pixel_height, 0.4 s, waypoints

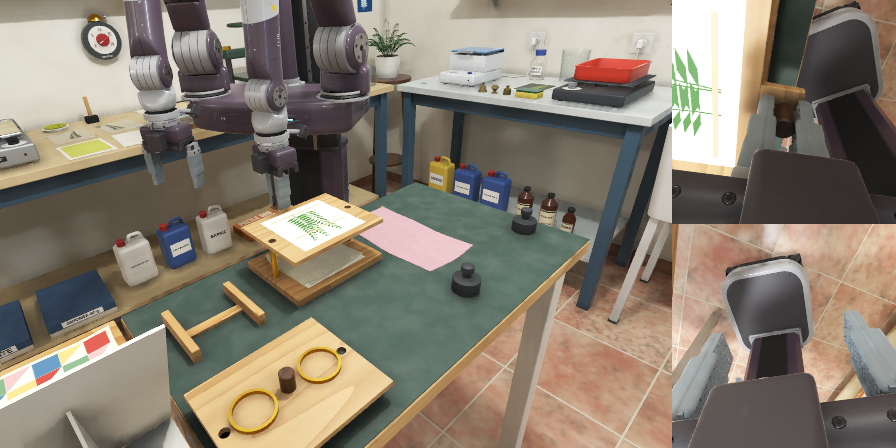R -367 330 850, 0 100 0, -96 0 29, 94. L -141 375 809, 0 100 0, -66 0 75, 17. Base. Camera 490, -3 48 88, 100 5 0

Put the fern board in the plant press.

R177178160 L278201113500500500491 B500500500
